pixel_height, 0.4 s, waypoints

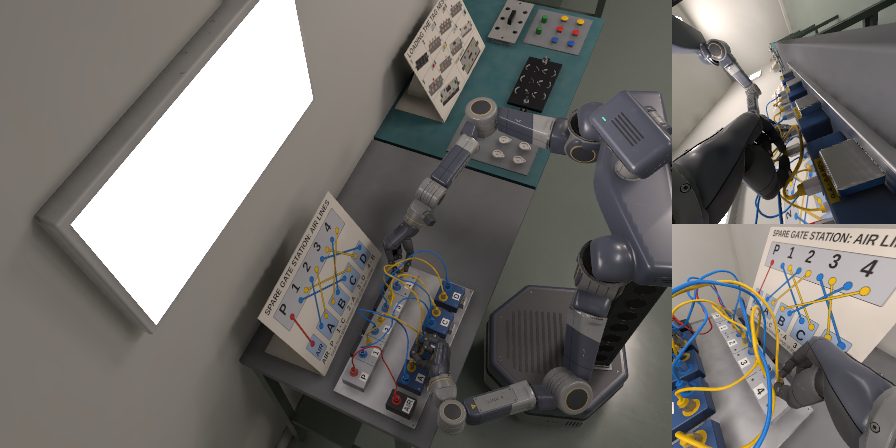R 25 1545 860, 8 82 -56, -99 0 -14, 0, tips 15 35 124, 16 57 125, 7 44 65, -10 42 58, -22 41 53. L 52 1547 637, -71 24 66, -67 8 -74, 0, tips 16 -36 107, 19 -55 108, 7 -45 62, -10 -43 56, -22 -42 51. Base. Camera 1633, -9 83 55, 99 11 0

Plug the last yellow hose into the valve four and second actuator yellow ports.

R400268085500500500499t501506498i501494498m500501500r500500500l501500500 L416342083500500500500t503487493i502511494m500500500r500500500l501501501 B500500500
